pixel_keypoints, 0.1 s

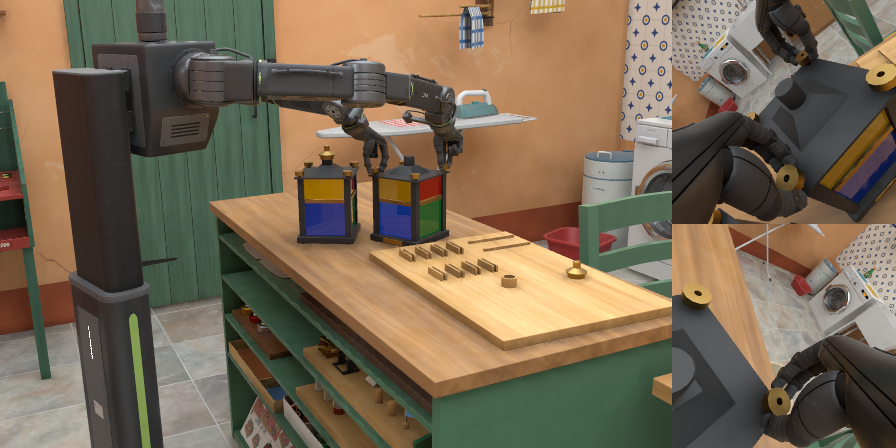R 277 -152 1953, 3 97 24, 43 -23 88, 21, tips 13 22 104, 20 56 105, 5 56 105, -8 34 55, -18 33 50. L 100 -143 1942, 3 97 25, -78 18 -59, 22, tips 12 -22 105, 20 -55 106, 5 -60 105, -9 -33 56, -18 -33 50. Base. Camera 572, -3 -96 -26

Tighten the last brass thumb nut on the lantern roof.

R606342499604412502607409499t500504500i500498500m500498499r499500500l500500500 L536346500535416502541414498t501492497i499504499m500505499r500500498l501500498 B500500500
